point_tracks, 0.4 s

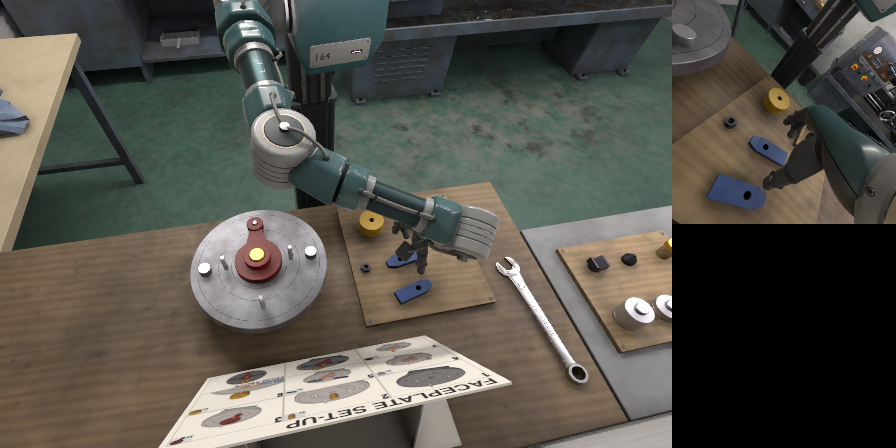R 154 51 805, -2 58 82, -36 -76 53, 80, tips 15 -5 125, 20 100 126, 4 79 123, -10 40 66, -22 39 59. Base. Camera 734, 2 -58 -82
0: (419.4, 213.0, 0.707)
1: (419.4, 266.7, 0.778)
2: (397.3, 228.8, 0.832)
3: (0.015, -0.005, 0.125)
4: (0.020, 0.100, 0.126)
5: (0.004, 0.079, 0.123)
6: (-0.010, 0.040, 0.066)
7: (-0.022, 0.039, 0.059)
base: (0.000, 0.000, 0.000)

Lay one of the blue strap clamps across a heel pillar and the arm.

0: (419.4, 213.0, 0.707)
1: (421.3, 270.0, 0.774)
2: (395.6, 226.0, 0.836)
3: (0.015, -0.012, 0.123)
4: (0.023, 0.105, 0.124)
5: (0.006, 0.106, 0.125)
7: (-0.021, 0.039, 0.059)
